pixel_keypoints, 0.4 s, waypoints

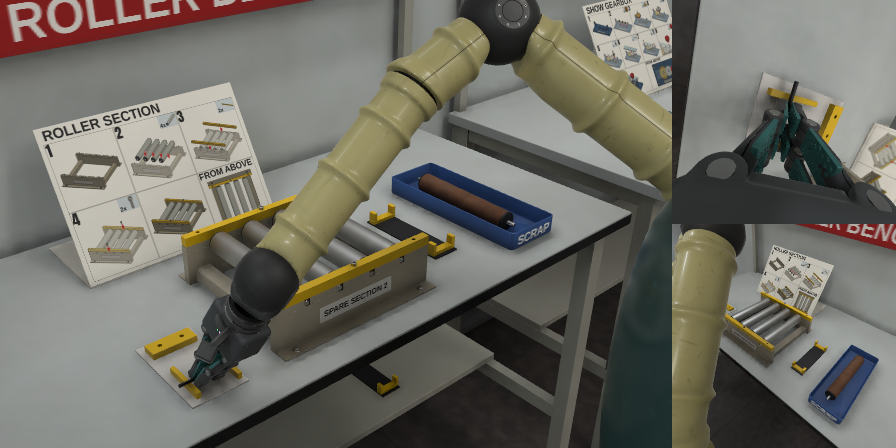R -190 219 1192, -43 63 65, -58 -74 34, 4. Camera 783, -1 -88 -47

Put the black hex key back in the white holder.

R402649501380730499367700503
